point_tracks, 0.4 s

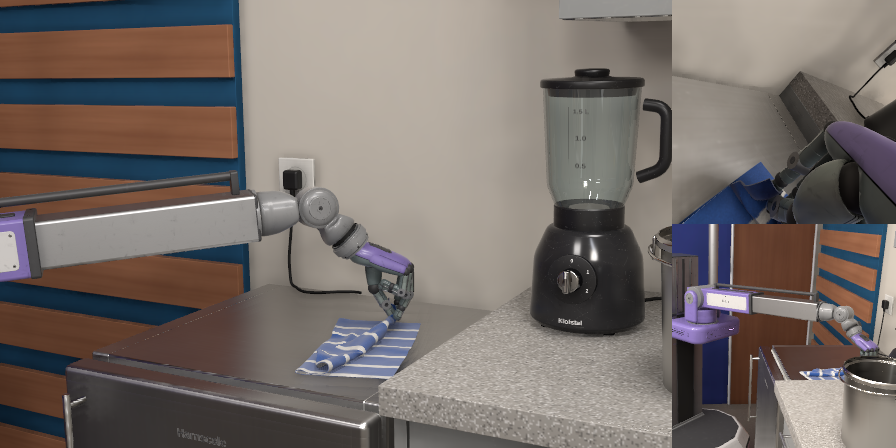R 101 148 1681, 13 97 19, 98 -15 9, 0, tips 15 42 123, 25 52 120, 2 49 123, -8 28 64, -17 31 57. Camera 1332, -2 -98 -18
0: (385.4, 241.4, 1.659)
1: (388.3, 310.2, 1.681)
2: (399.8, 308.3, 1.682)
3: (0.015, 0.042, 0.123)
4: (0.025, 0.052, 0.120)
5: (0.002, 0.049, 0.123)
6: (-0.008, 0.028, 0.064)
7: (-0.017, 0.031, 0.057)

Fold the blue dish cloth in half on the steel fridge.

0: (387.0, 244.5, 1.656)
1: (391.9, 313.1, 1.679)
2: (403.4, 310.9, 1.681)
3: (0.018, 0.063, 0.113)
4: (0.022, 0.043, 0.117)
5: (0.005, 0.040, 0.118)
6: (-0.008, 0.028, 0.063)
7: (-0.017, 0.031, 0.058)
